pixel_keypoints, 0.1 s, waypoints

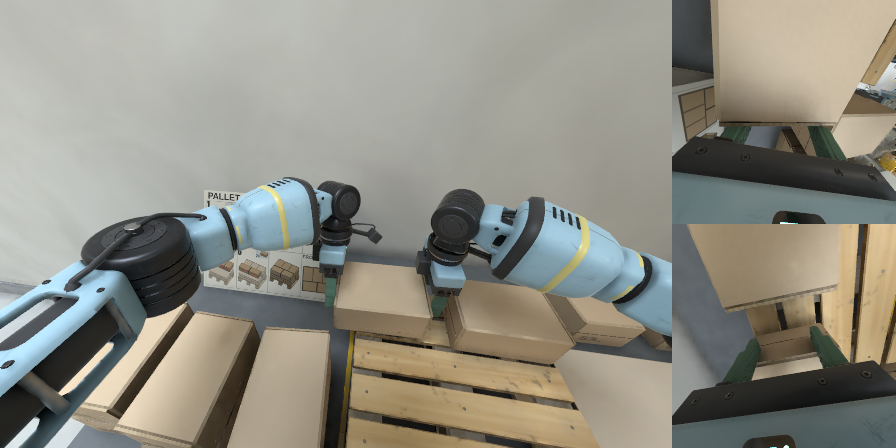R 204 153 516, 3 80 60, -13 60 -79, 70. L -8 150 538, -5 95 31, -10 30 -95, 71. Base. Camera 615, 0 -80 -60

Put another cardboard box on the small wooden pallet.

R603544489585580492592633492 L503523497497613504503582492 B500500500
